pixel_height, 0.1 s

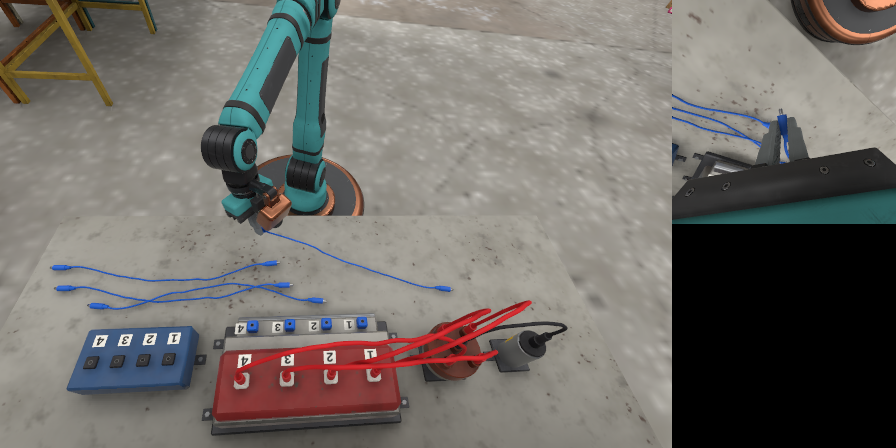R -133 641 447, 18 98 -13, 61 0 80, 11. Base. Camera 720, 6 81 59, 100 -8 0

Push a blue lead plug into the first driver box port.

R231233085483523483489 B500500500
